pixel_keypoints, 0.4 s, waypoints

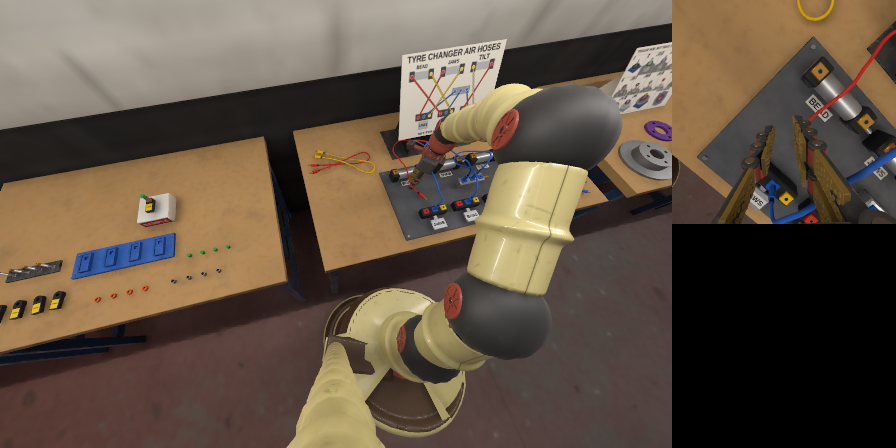R 310 -168 900, -7 37 93, 47 -81 36, 25. Base. Camera 865, 0 -42 -91

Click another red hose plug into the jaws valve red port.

R607414511589445511595434509 B500500500
